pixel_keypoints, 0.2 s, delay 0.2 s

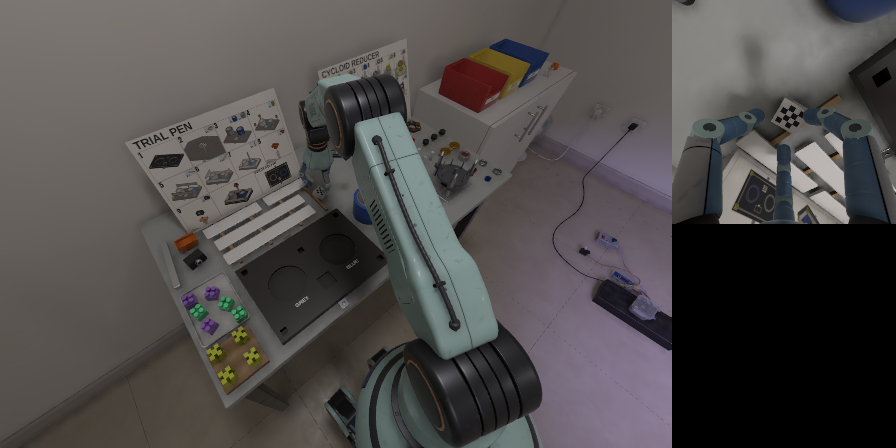R -53 -137 925, 0 60 80, -52 69 -51, 51, tips 0 -34 147, 29 17 147, -29 17 147. Base. Camera 710, 0 -60 -80

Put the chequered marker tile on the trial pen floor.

R484395507490430507477450497t500496500i503502500m497502500 B500500500
